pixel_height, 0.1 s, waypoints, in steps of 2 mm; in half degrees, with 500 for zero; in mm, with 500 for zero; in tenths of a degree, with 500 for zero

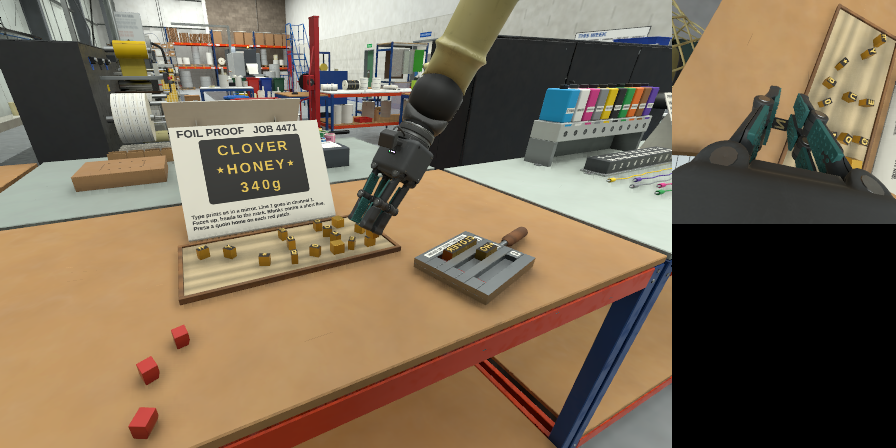R 59 235 514, -47 83 -29, -53 -1 85, 20. Base. Camera 1210, 0 43 90, 100 0 0

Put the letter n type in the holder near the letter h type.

R395218487500502499496 B500500500
